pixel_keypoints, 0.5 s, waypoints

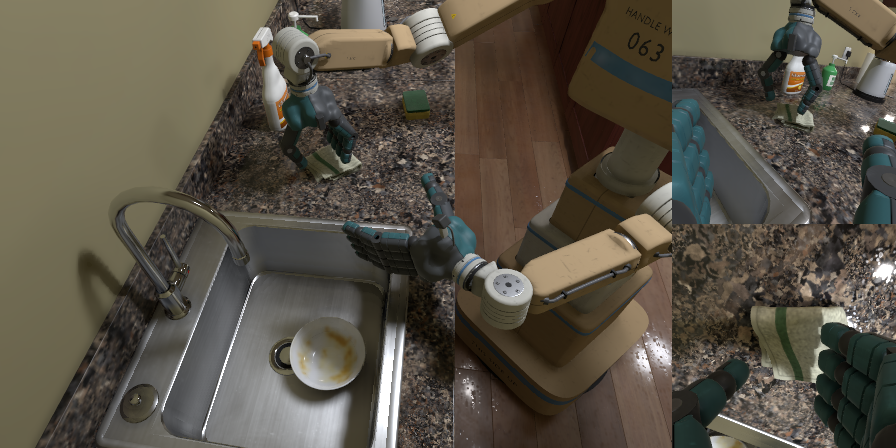R -39 -175 1070, 15 62 77, 91 -40 14, 71, tips 0 -50 181, 43 46 184, 14 46 184, -14 46 184, -43 46 184. L 116 -21 864, -56 -52 64, 76 -63 15, 156, tips 0 97 180, 43 -93 183, 14 -93 183, -14 -93 183, -43 -93 183. Camera 1650, -8 -64 -77

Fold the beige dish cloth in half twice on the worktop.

R463340509464405514490386506t500510500i500489500m500489500r500489500l500489500 L602534500591441500524526500
